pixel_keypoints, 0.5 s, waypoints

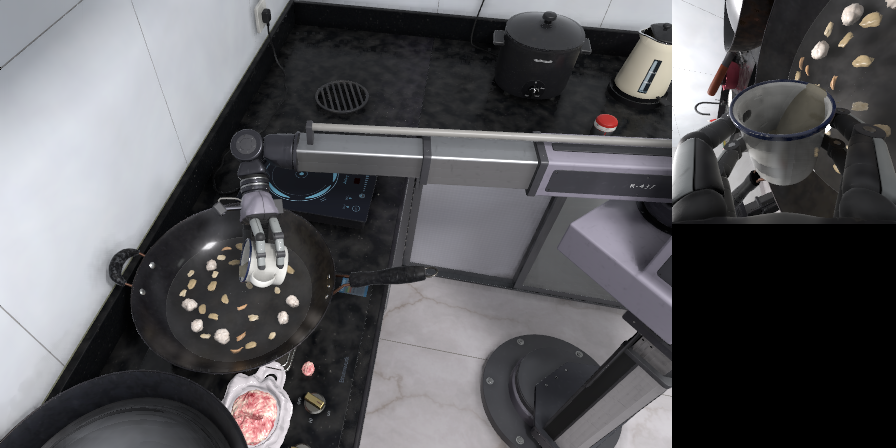R -144 84 979, 15 98 -15, -38 20 90, 69, tips 18 -44 146, 18 42 147, -18 44 146, -18 -45 146. Camera 974, -2 -64 -77

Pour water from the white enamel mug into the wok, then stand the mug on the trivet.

R419474500432556507424563494t500538490i500445477m500442477r500559477
